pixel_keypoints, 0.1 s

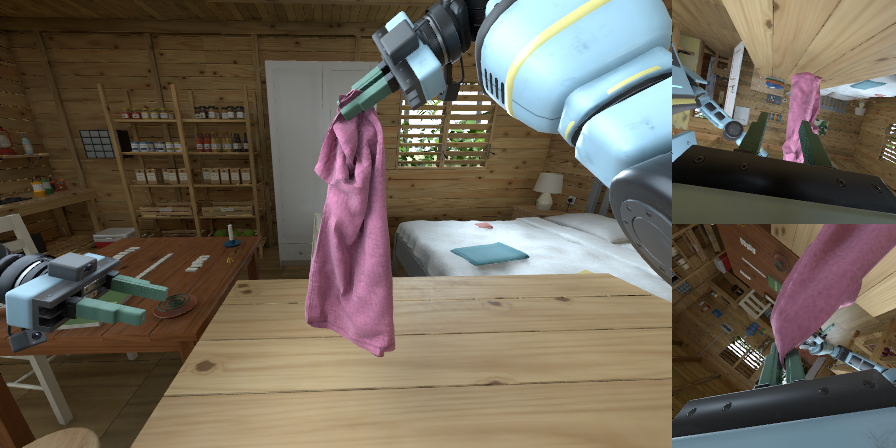R 19 -175 377, -80 45 39, 31 88 -36, 6. L -271 114 363, 95 28 16, -7 -31 95, 44. Base. Head 0 18. Camera 1325, 0 -95 -31

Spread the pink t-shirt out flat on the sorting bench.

R587238499 L218588500324599500296639500 B500500500
